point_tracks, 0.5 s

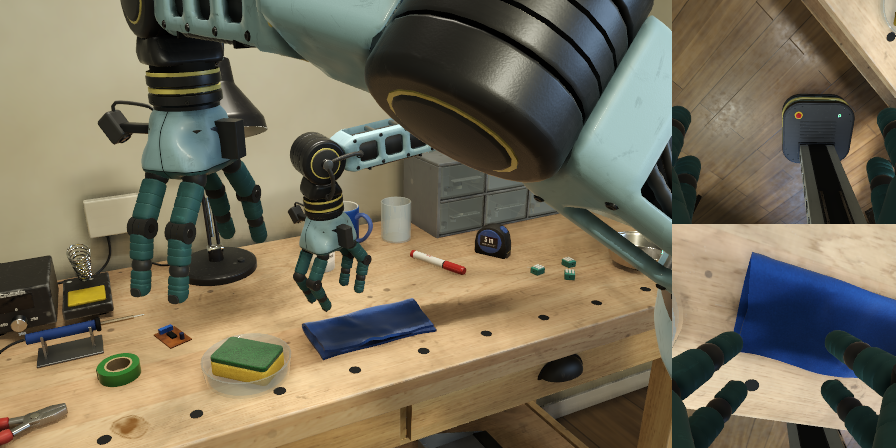R -1 105 943, 12 91 40, 76 -34 55, 50, tips 19 -33 131, 19 33 131, -19 33 131, -19 -33 131. L -119 26 536, 3 94 35, 38 -34 86, 112, tips 19 66 131, 19 -66 131, -19 -66 131, -19 66 131. Camera 524, -3 -94 -35
0: (324.9, 220.3, 0.895)
1: (316.9, 297.9, 0.923)
2: (350.5, 280.3, 0.962)
3: (0.019, -0.033, 0.131)
4: (0.019, 0.033, 0.131)
5: (-0.019, 0.033, 0.131)
6: (-0.019, -0.033, 0.131)
10: (188.0, 120.1, 0.494)
11: (241.3, 227.3, 0.593)
12: (157.9, 282.8, 0.479)
13: (0.019, 0.066, 0.131)
14: (0.019, -0.066, 0.131)
15: (-0.019, -0.066, 0.131)
16: (-0.019, 0.066, 0.131)

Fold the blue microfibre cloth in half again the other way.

0: (310.1, 230.2, 0.910)
1: (300.7, 303.9, 0.946)
2: (341.4, 291.2, 0.966)
4: (0.019, 0.034, 0.131)
5: (-0.019, 0.034, 0.131)
6: (-0.019, -0.034, 0.131)
10: (188.1, 120.1, 0.494)
11: (241.4, 227.3, 0.593)
12: (158.0, 282.9, 0.479)
